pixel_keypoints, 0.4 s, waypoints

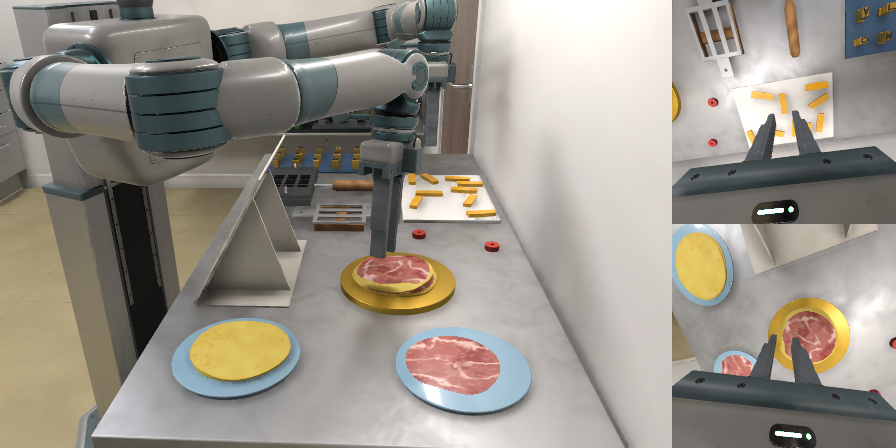R 73 35 878, -6 96 26, 46 -20 87, 28. L 207 -188 1237, 2 91 40, 9 -40 91, 31. Camera 478, -2 -91 -41

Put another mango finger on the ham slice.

R550421490537542487551529496 L595288500592366500594375500
